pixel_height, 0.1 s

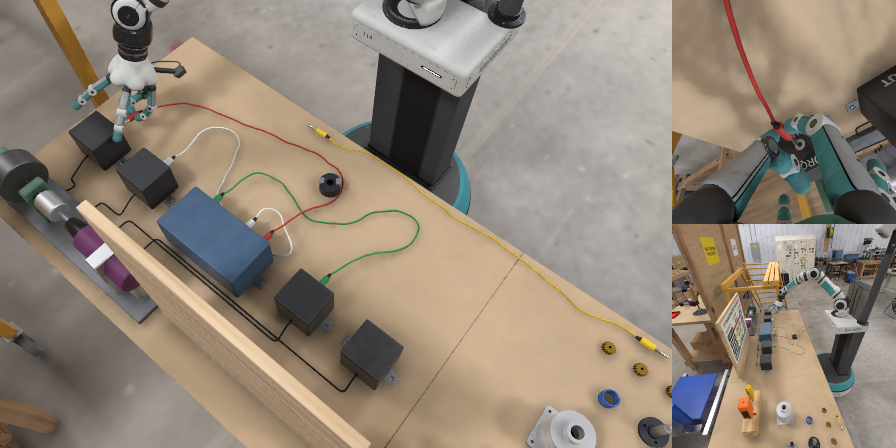R -458 957 807, -24 93 -29, -59 -38 -72, 158, tips 0 28 99, 13 -3 145, 69 96 129, -69 95 130, -12 -5 145. Base. Camera 1008, 1 88 48, 100 -1 0

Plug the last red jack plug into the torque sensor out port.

R130115050500500500500t500500500i493501496m499499501r500499500l507501497
